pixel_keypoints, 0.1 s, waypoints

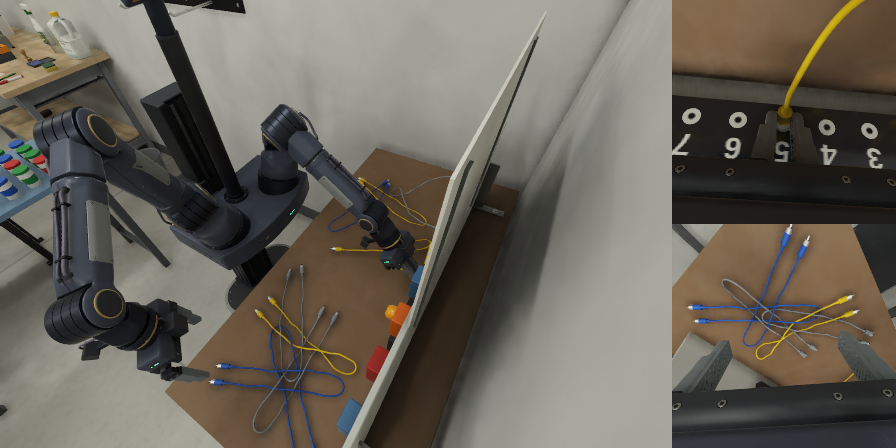R -275 242 599, 33 52 79, -40 -67 62, 110. L 227 141 873, 59 73 35, 52 -67 53, 13. Base. Camera 1652, -6 -65 -76

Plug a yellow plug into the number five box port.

R313658500366729500358638500 L557529498581569492579577500 B500500500
